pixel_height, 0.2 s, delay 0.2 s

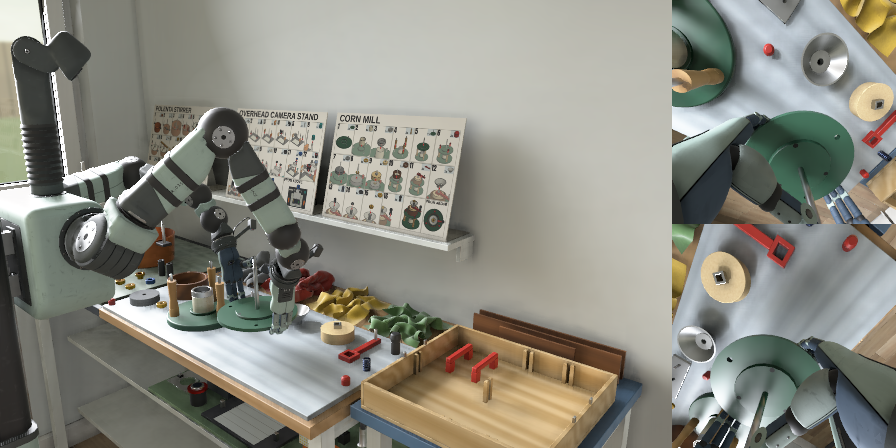R -150 499 1242, -47 34 82, 15 94 -30, 81, tips 13 -31 89, 18 109 90, 3 110 91, -10 111 88. L -213 498 1330, 66 31 -68, 23 -95 -21, 81, tips 12 31 89, 18 -111 89, 3 -111 91, -10 -111 87. Base. Camera 657, 0 25 97, 100 1 0

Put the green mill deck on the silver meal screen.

R271277207500499502500t500500500i499496503m500500500r499495503 L250266208497499500500t500500500i499504502m500501500r499505505 B500500500
